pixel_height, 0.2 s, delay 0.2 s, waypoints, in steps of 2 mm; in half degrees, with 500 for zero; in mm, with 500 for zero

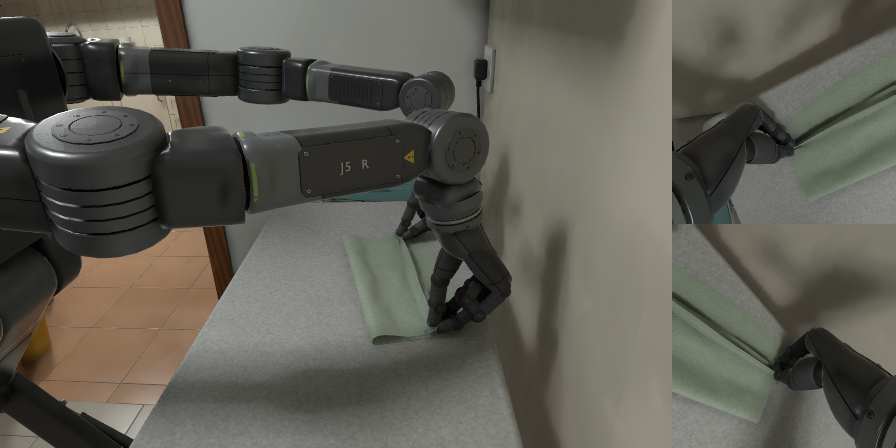R 104 355 473, -43 90 -5, 90 43 8, 0, tips 16 39 125, 23 48 125, 8 49 126, -10 43 56, -22 42 51. L 94 356 720, -61 79 -6, -78 -62 -8, 0, tips 15 -39 126, 23 -48 125, 8 -49 127, -10 -43 56, -22 -42 51. Camera 1254, -3 42 91, 100 7 0

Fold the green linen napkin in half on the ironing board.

R445310455500499501517t499492499i501515500m499515499r500499506l500499505 L409226453500500499516t500509498i501485501m498485499r500502506l500502506
